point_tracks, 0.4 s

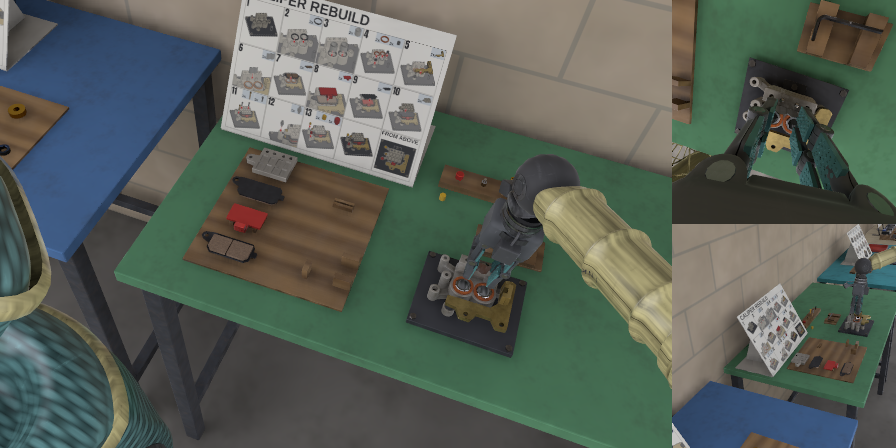R 245 70 1076, -17 53 83, 93 37 -4, 29. Base. Camera 971, 7 -62 -78
0: (512.4, 227.4, 0.976)
1: (469.6, 259.7, 1.078)
2: (497.4, 270.8, 1.075)
base: (0.000, 0.000, 0.000)

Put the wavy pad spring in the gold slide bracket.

0: (512.1, 229.9, 0.980)
1: (471.6, 262.5, 1.081)
2: (495.0, 271.8, 1.080)
